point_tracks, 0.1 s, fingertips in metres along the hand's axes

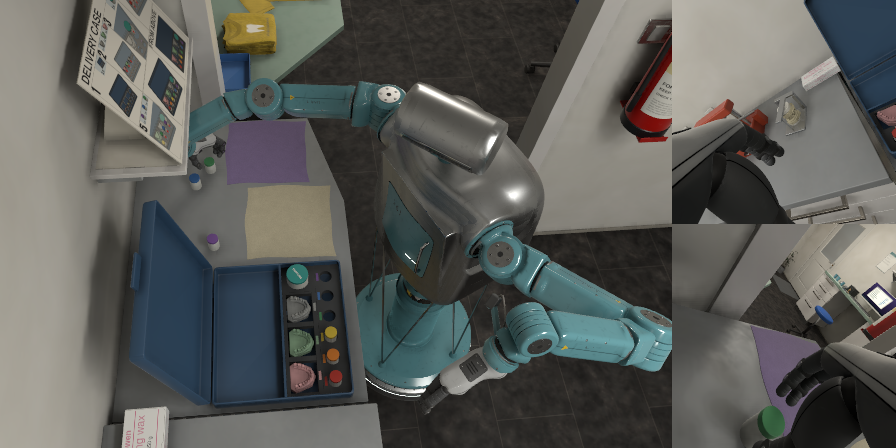R -370 -189 1767, 2 48 87, 68 -65 34, 50, tips 15 15 124, 21 79 125, 4 79 126. L 213 306 1138, -4 54 84, 88 -39 29, 96, tips 15 12 123, 21 -106 124, 4 -106 125. Base. Camera 1454, 4 -54 -84
0: (198.1, 132.2, 1.662)
1: (197.9, 165.1, 1.755)
2: (216.0, 150.4, 1.779)
3 thumb: (0.015, 0.015, 0.124)
4 index: (0.021, 0.079, 0.125)
5 middle: (0.004, 0.079, 0.126)
10: (463.3, 365.6, 1.037)
11: (474.7, 373.3, 1.155)
12: (423.5, 402.3, 1.121)
13 thumb: (0.015, 0.012, 0.123)
14 index: (0.021, -0.106, 0.124)
15 middle: (0.004, -0.106, 0.125)
base: (0.000, 0.000, 0.000)

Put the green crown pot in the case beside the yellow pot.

0: (200.6, 133.2, 1.675)
1: (198.2, 167.1, 1.763)
2: (216.6, 153.2, 1.791)
3 thumb: (0.016, 0.014, 0.124)
4 index: (0.021, 0.080, 0.125)
5 middle: (0.004, 0.080, 0.126)
10: (463.3, 365.5, 1.037)
11: (474.8, 373.3, 1.155)
12: (423.6, 402.3, 1.121)
